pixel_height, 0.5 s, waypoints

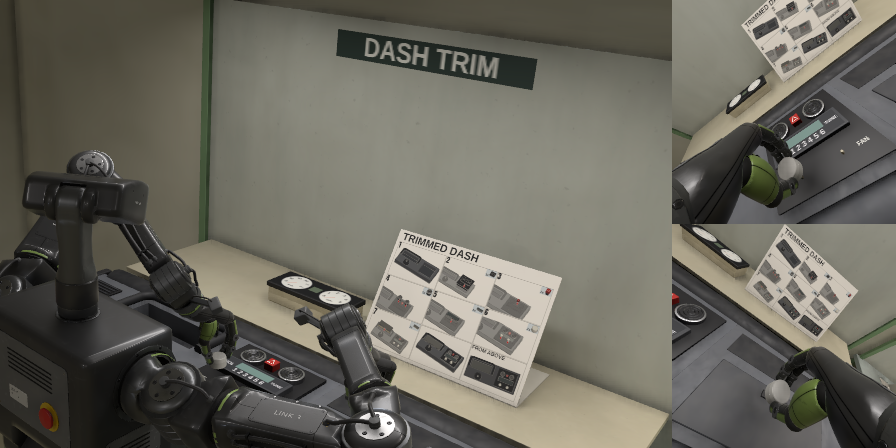R 106 777 1264, -2 100 5, 61 -3 79, 27, tips 15 25 124, 24 68 125, 6 67 125, -10 42 56, -22 42 51. L -184 808 1440, 5 100 0, -61 3 -79, 27, tips 15 -25 124, 24 -67 125, 7 -67 125, -10 -43 56, -22 -42 51. Base. Camera 887, 3 33 94, 100 -8 0

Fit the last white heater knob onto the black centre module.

R360394109499500500485t503529490i498484495m500486495r500500500l500500500 L218353077499500500485t503472491i498515495m499512495r500500500l500500500 B497497503
